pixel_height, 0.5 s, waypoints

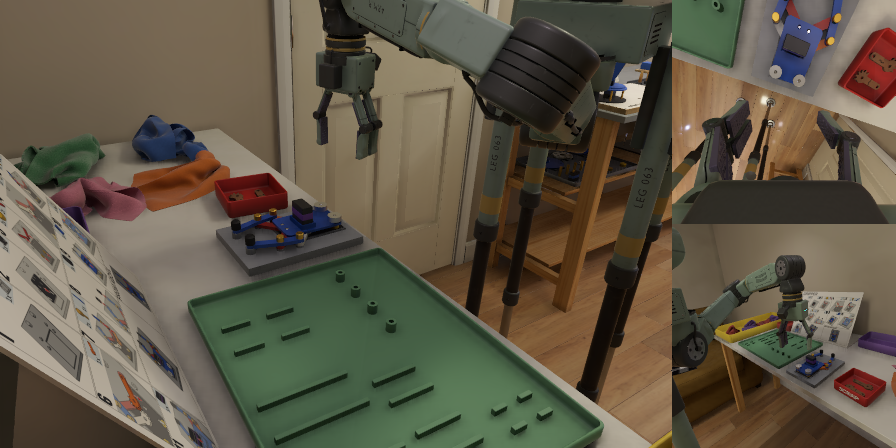R 16 276 852, 0 100 1, -77 -1 64, 84. Camera 436, 0 45 89, 100 -1 0

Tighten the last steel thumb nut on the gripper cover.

done
